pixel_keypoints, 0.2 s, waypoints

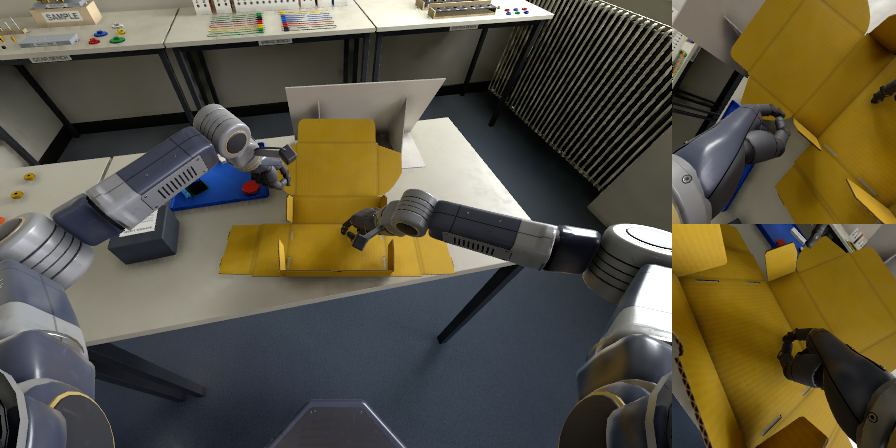R 68 53 721, 2 65 76, -57 -61 55, 0, tips 33 79 95, 29 110 122, 5 40 64, -10 38 59, -22 37 55. L -153 -68 685, -5 74 67, -25 64 -73, 0, tips 33 -78 94, 29 -110 121, 5 -40 64, -10 -38 58, -22 -37 54. Base. Head 0 52. Camera 1463, 0 -62 -78

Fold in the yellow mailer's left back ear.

R527484512528536507523529507t500499500i501498501m500500500r500500500l500500501 L432398518436467517439460517t500499500i500500499m500499500r500500500l500500500 B500500500 E501499
